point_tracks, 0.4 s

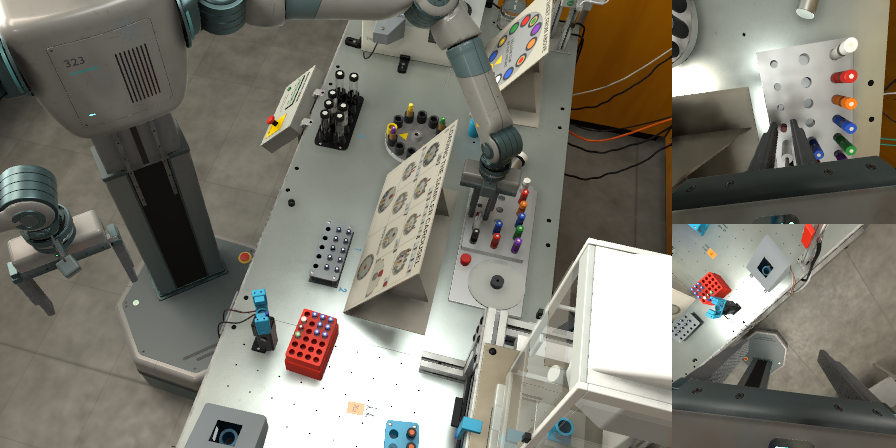R -408 109 1071, 0 55 83, -90 37 -25, 128. L 354 -28 1595, 0 55 83, 96 22 -15, 24. Base. Camera 2254, 0 -56 -83
0: (64.1, 251.0, 0.971)
1: (132.8, 271.2, 1.089)
2: (44.6, 306.4, 1.053)
10: (487.8, 182.3, 1.496)
11: (487.2, 213.7, 1.592)
12: (469.4, 209.8, 1.599)
base: (0.000, 0.000, 0.000)

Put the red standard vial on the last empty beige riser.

0: (64.2, 251.1, 0.971)
1: (132.9, 271.3, 1.089)
2: (44.7, 306.5, 1.053)
10: (488.0, 182.6, 1.495)
11: (482.5, 212.8, 1.594)
12: (474.4, 211.1, 1.597)
